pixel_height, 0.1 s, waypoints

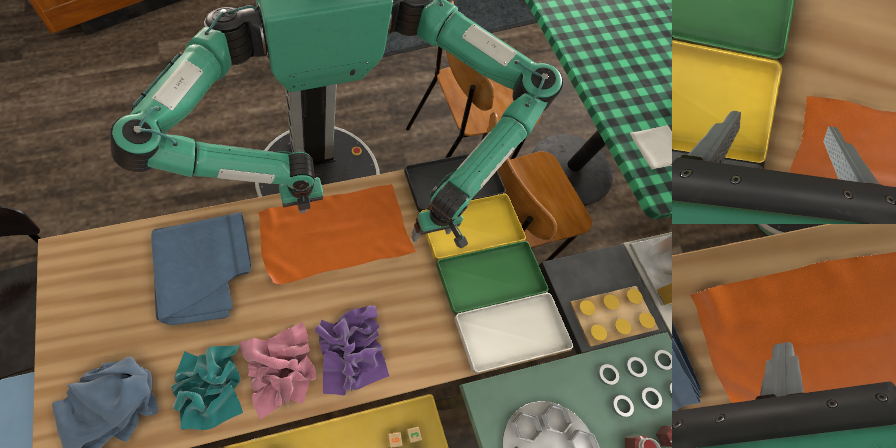R -57 1186 580, 0 100 0, 97 0 24, 0. L 314 1199 512, 1 100 0, -97 1 -24, 90. Base. Camera 1293, 3 91 41, 100 -3 0

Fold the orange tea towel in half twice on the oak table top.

R304206108500500500540 L424233099500500500493 B500500500
